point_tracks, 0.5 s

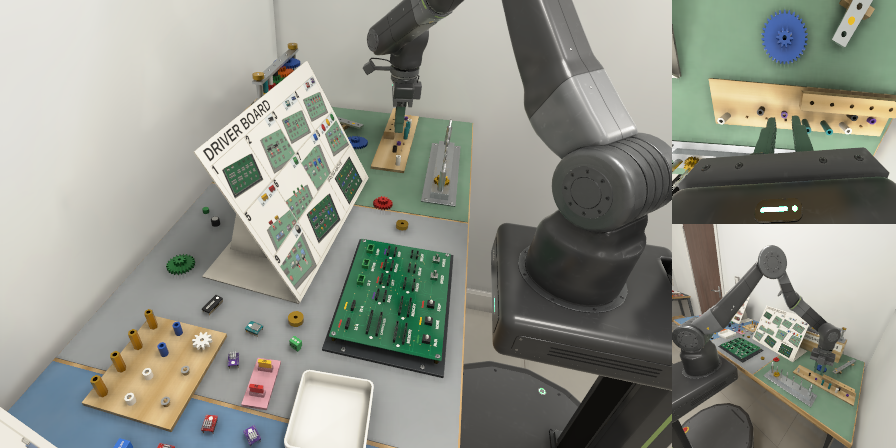R 164 -258 1150, -1 79 62, 8 -61 79, 22. Camera 1372, 1 -79 -62
0: (402.6, 78.8, 1.076)
1: (398.0, 127.8, 1.133)
2: (397.5, 120.8, 1.166)

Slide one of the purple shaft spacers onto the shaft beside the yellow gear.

0: (401.7, 89.1, 1.091)
1: (397.2, 137.0, 1.149)
2: (396.8, 129.8, 1.182)
